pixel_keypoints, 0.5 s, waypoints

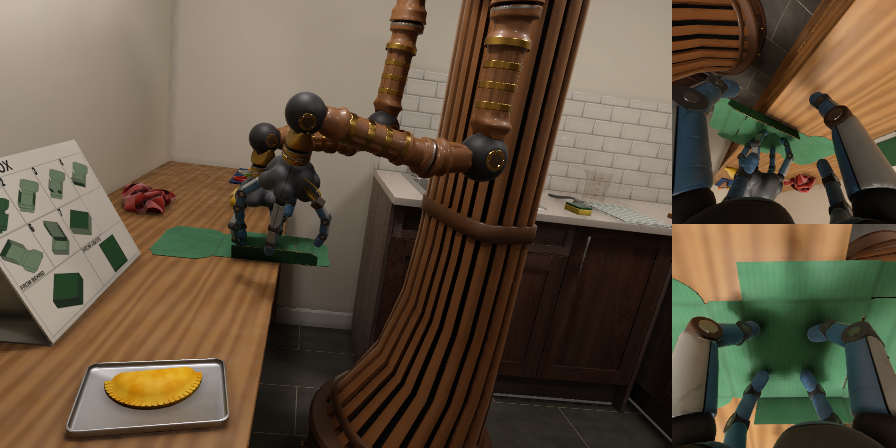R -221 45 1326, -12 95 28, 73 28 -62, 92, tips 0 -59 179, 55 4 178, -2 53 178, -51 4 177. L -128 8 1084, -25 79 56, -19 53 -83, 117, tips 0 65 191, 92 0 178, 0 -72 177, -93 1 177. Camera 1297, 13 -95 -28

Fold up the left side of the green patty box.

R423464502406515506436536496t500499500i516489501m507518502r481490502 L453438500428545468455469528t500545488i553500481m500462503r447499481
